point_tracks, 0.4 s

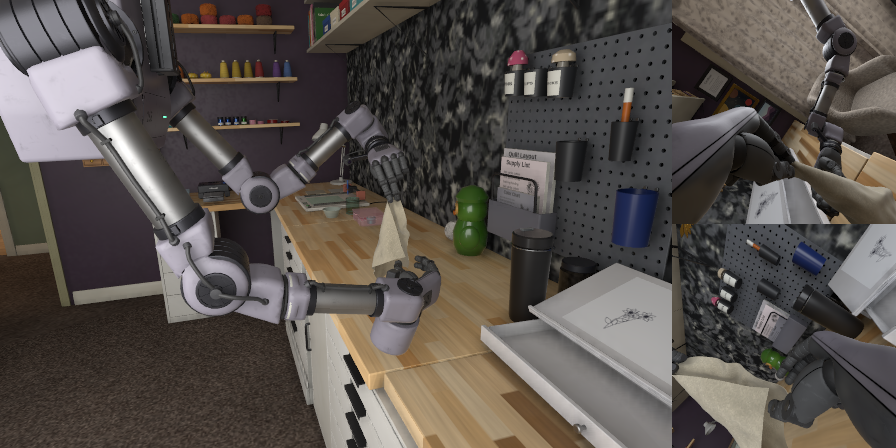R 164 89 907, -21 -37 90, 98 -8 19, 30, tips 15 25 125, 22 70 126, 5 69 125, -11 40 66, -27 37 60. L 126 -62 911, 31 93 -18, 11 16 98, 0, tips 14 -40 126, 21 -51 125, 5 -50 126, -12 -41 59, -27 -39 54. Base. Camera 495, -4 -97 -26
0: (430.8, 291.0, 0.798)
1: (397.6, 264.0, 0.902)
2: (418.6, 261.7, 0.912)
3: (0.015, 0.025, 0.125)
4: (0.022, 0.070, 0.126)
5: (0.005, 0.069, 0.125)
6: (-0.011, 0.040, 0.066)
7: (-0.027, 0.037, 0.060)
10: (373.2, 147.8, 0.933)
11: (390.7, 196.6, 0.921)
12: (390.9, 194.7, 0.901)
13: (0.014, -0.040, 0.126)
14: (0.021, -0.051, 0.125)
15: (0.005, -0.050, 0.126)
16: (-0.012, -0.041, 0.059)
17: (-0.027, -0.039, 0.054)
base: (0.000, 0.000, 0.000)

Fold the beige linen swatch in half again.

0: (430.8, 291.0, 0.798)
1: (401.1, 263.6, 0.904)
2: (415.2, 262.0, 0.910)
3: (0.015, 0.033, 0.125)
4: (0.021, 0.058, 0.126)
5: (0.005, 0.061, 0.125)
6: (-0.012, 0.040, 0.066)
13: (0.016, -0.050, 0.122)
14: (0.020, -0.044, 0.123)
15: (0.005, -0.046, 0.123)
16: (-0.011, -0.041, 0.059)
